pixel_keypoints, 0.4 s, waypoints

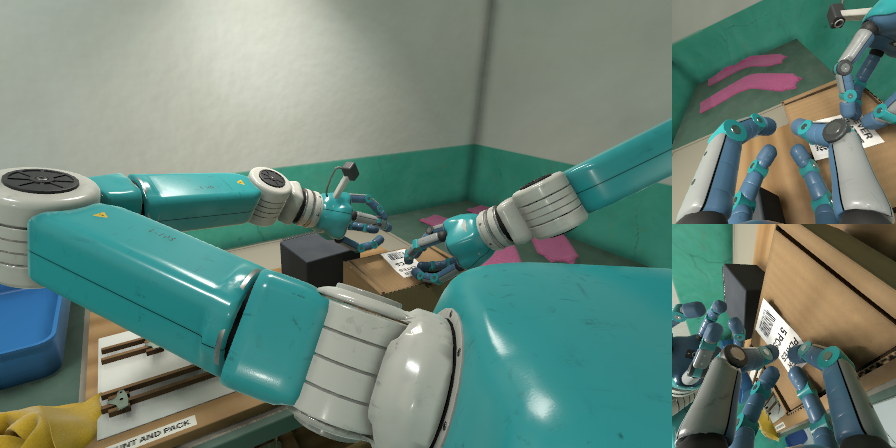R 132 62 658, -66 40 64, -4 83 -56, 17, tips 0 -16 123, 14 0 123, 0 15 123, -15 0 123. L 75 7 712, 87 23 45, 47 -8 -88, 24, tips 0 18 123, 19 0 123, 0 -19 123, -18 0 123. Base. Camera 415, 0 -93 -37

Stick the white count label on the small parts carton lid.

R645522505579543513581587498t500499500i524500506m500518505r500500500 L495453483563496470545505475t500500499i500500500m500500500r500500500 B499500501
